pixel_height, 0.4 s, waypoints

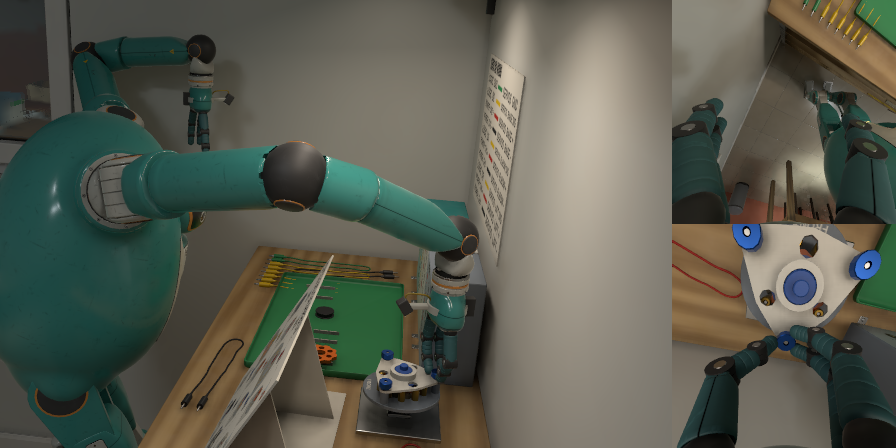R 211 591 1058, -1 100 0, -17 0 99, 12, tips 0 -15 145, 12 14 147, -12 14 146. L -315 393 1760, 0 100 0, 34 0 -94, 126, tips 0 75 145, 12 -74 147, -12 -74 147. Base. Camera 691, 2 31 95, 100 -7 0

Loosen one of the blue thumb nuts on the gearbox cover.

R439368101501394500488t500511496i500490497m500492497 L199144299 B500500500
